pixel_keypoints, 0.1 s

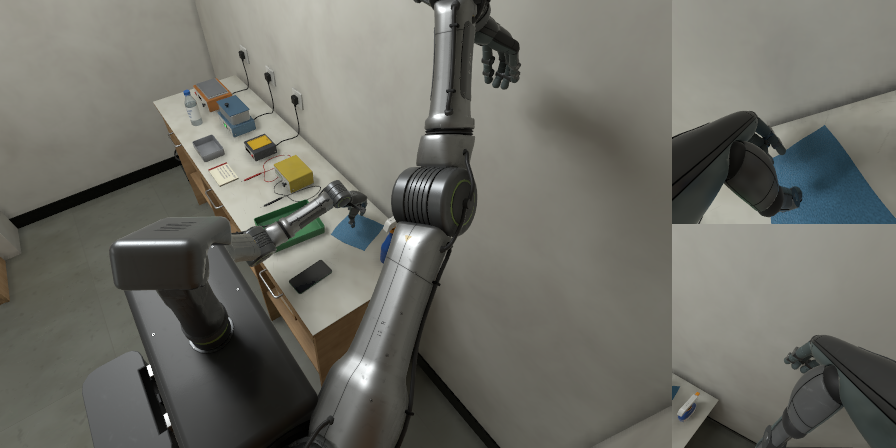R 271 -276 788, 3 67 74, 83 -43 36, 114, tips 18 -13 147, 25 124 148, 5 125 149, -15 125 145, -33 123 122. L 86 -23 1552, 3 67 74, -52 64 -56, 35, tips 18 -19 148, 18 -92 149, 7 -52 89, -12 -48 79, -26 -47 71. Camera 2038, -3 -67 -74

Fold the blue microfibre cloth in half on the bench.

R646204500607312500654282500 L523463529520501528526487527t500500500i500500500m500500500r500500499l500500501
